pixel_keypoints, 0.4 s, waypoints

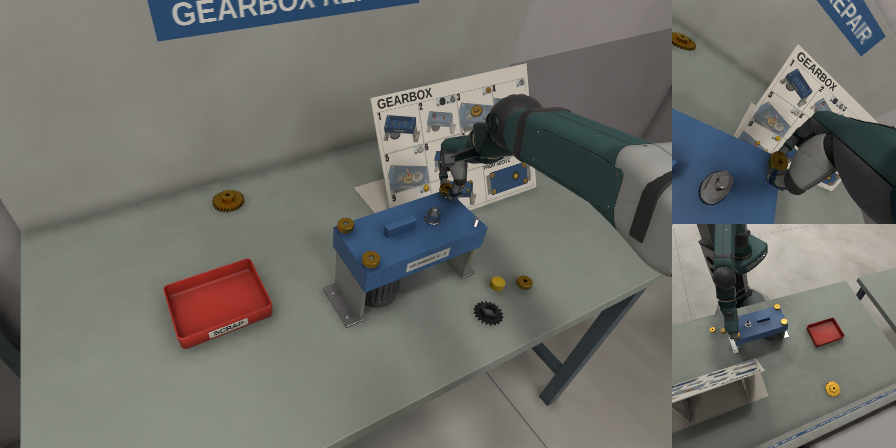R 212 -69 845, -3 73 69, -17 -68 71, 13, tips 15 27 124, 15 67 125, 6 43 67. Base. Camera 699, 3 -73 -69

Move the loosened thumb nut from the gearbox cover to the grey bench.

R625356492613444498609435487t500506499i501492498m500500496 B500500500
